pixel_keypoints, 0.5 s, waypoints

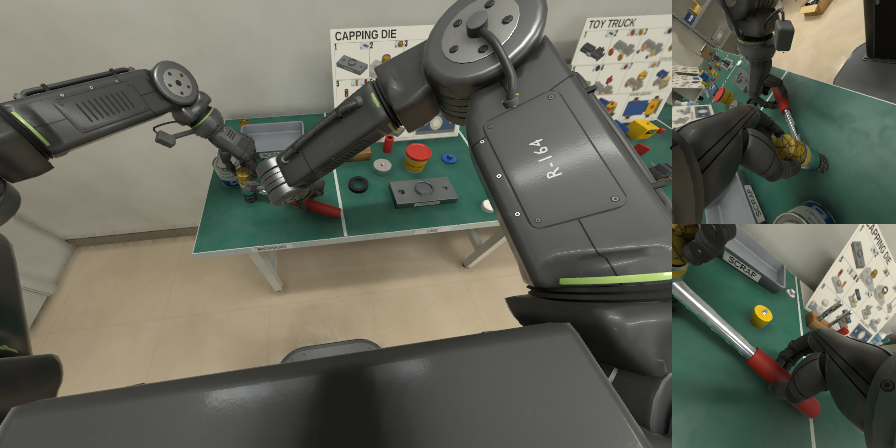R -75 -58 581, 0 55 84, 27 -81 53, 19, tips 13 22 104, 20 53 105, 6 54 105, -9 36 47, -18 35 43. L -220 -120 545, -14 49 86, -98 -20 -4, 18, tips 13 -18 104, 13 -60 105, 5 -37 58, -8 -34 52, -17 -33 47. Base. Camera 490, 0 -55 -84

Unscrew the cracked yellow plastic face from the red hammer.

R464413505468472511471461497t502518495i498491497m499493497r500500500l501499501 L396362500404427493412422506t501486497i502513497m500500496r500500497l500500498 B500500500
